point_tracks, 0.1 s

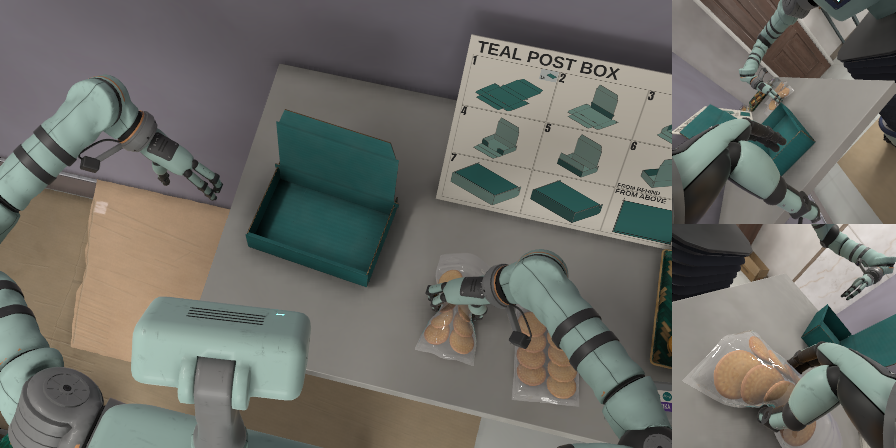R 192 139 1482, 1 43 90, -95 -28 14, 44, tips 13 12 104, 18 66 105, 3 72 105. L -235 -60 1482, 17 48 86, -92 -23 31, 75, tips 12 5 105, 18 -83 106, 3 -83 106. Base. Camera 1413, 0 -43 -90
0: (464.7, 282.2, 1.374)
1: (475.2, 316.0, 1.478)
2: (436.2, 304.4, 1.486)
3: (0.013, 0.012, 0.104)
4: (0.018, 0.066, 0.105)
5: (0.003, 0.072, 0.105)
10: (163.4, 143.9, 1.379)
11: (162.2, 179.0, 1.497)
12: (214.3, 192.1, 1.468)
13: (0.012, 0.005, 0.105)
14: (0.018, -0.083, 0.106)
15: (0.003, -0.083, 0.106)
base: (0.000, 0.000, 0.000)

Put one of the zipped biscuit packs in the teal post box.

0: (465.8, 279.9, 1.363)
1: (475.8, 313.9, 1.467)
2: (437.5, 302.5, 1.475)
3: (0.013, 0.013, 0.104)
4: (0.018, 0.065, 0.105)
5: (0.003, 0.071, 0.105)
10: (163.1, 144.1, 1.378)
11: (162.0, 179.2, 1.496)
12: (214.1, 192.2, 1.467)
13: (0.012, 0.004, 0.105)
15: (0.003, -0.084, 0.106)
